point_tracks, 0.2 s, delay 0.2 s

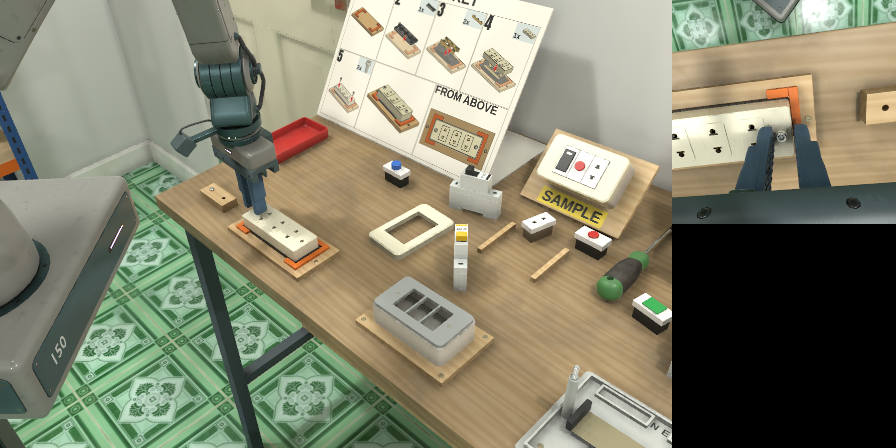R -128 -34 1023, 10 78 62, -63 -43 64, 17. Camera 636, -9 -79 -61
0: (239.4, 135.5, 0.949)
1: (260.2, 206.0, 1.011)
2: (247.4, 196.6, 1.035)

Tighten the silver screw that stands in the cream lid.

0: (240.2, 136.2, 0.949)
1: (265.6, 200.9, 1.022)
2: (242.5, 203.6, 1.022)
